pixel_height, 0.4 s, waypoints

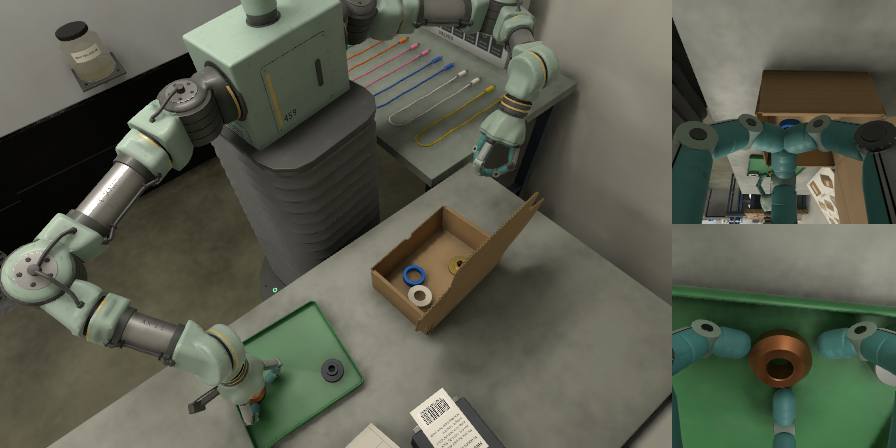R -268 861 214, 0 100 1, -12 -1 99, 52, tips 0 -34 135, 29 17 135, -29 17 135. L 254 719 640, -34 88 -32, 92 23 -33, 0, tips 0 7 132, 6 -3 133, -5 -3 133. Base. Camera 869, -9 80 59, 99 12 0

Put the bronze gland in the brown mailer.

R255390006499500500495t500505498i496498498m503498498 L480174149500500500501t500491493i487507489m514508489 B500500500
